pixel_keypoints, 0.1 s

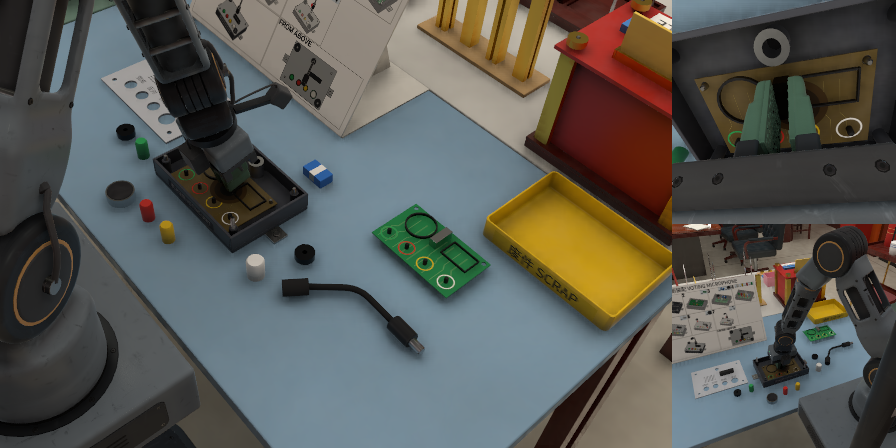R -145 -71 1056, 14 52 84, 65 59 -48, 11. Base. Camera 787, 4 -66 -75

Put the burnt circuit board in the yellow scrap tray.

R370331492391409490399421495 B500500500
